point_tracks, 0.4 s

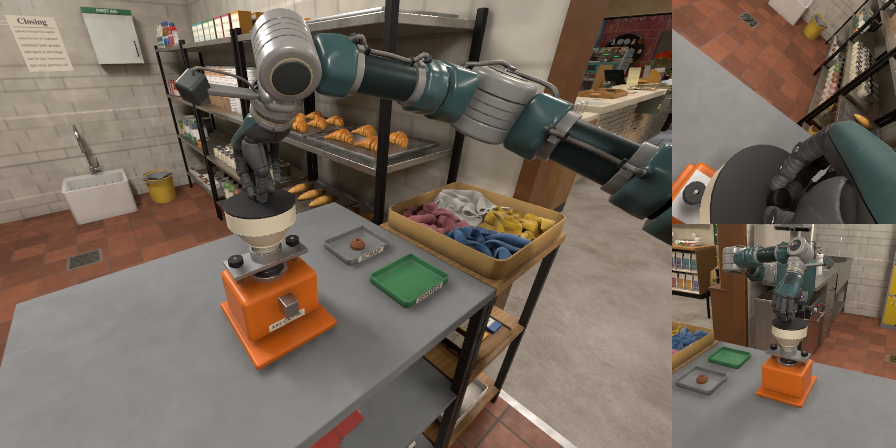R -128 -51 497, 1 88 48, -60 -38 70, 12, tips 15 33 124, 21 61 125, 4 61 126, -13 55 122, -27 57 109. Base. Camera 467, -1 -88 -48
0: (245.7, 115.8, 0.439)
1: (261.1, 195.3, 0.485)
2: (252.8, 189.3, 0.508)
3: (0.015, 0.033, 0.124)
4: (0.021, 0.061, 0.125)
5: (0.004, 0.061, 0.126)
6: (-0.013, 0.055, 0.122)
7: (-0.027, 0.057, 0.109)
base: (0.000, 0.000, 0.000)

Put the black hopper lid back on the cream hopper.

0: (245.7, 116.2, 0.439)
1: (261.7, 196.1, 0.484)
2: (252.2, 189.2, 0.510)
3: (0.015, 0.031, 0.124)
4: (0.021, 0.064, 0.125)
5: (0.004, 0.064, 0.126)
6: (-0.013, 0.058, 0.122)
7: (-0.027, 0.060, 0.109)
